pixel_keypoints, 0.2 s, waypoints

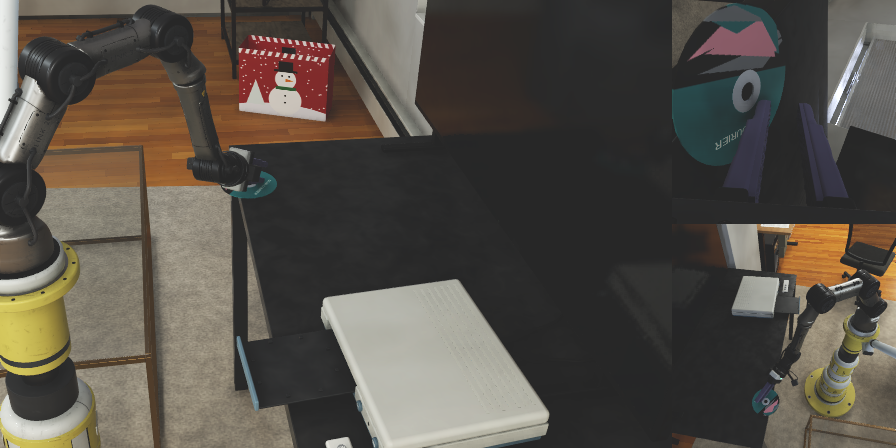R -161 -111 1684, 28 -3 96, 22 -97 -9, 23. Camera 865, 6 -84 -55

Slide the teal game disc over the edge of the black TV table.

R399412491418433492423400492
